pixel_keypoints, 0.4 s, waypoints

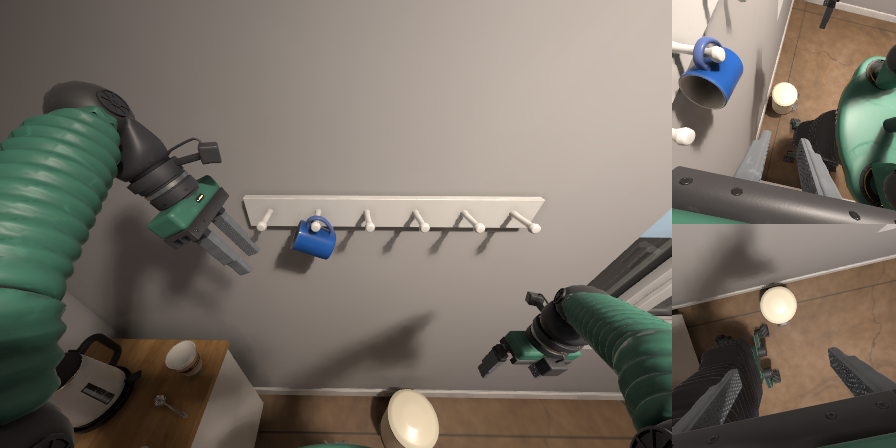R 407 343 524, 0 79 61, 100 0 0, 110. L -161 61 404, 44 70 57, -1 63 -77, 34. Base. Head 0 38. Camera 931, 0 -79 -61

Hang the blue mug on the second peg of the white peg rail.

done
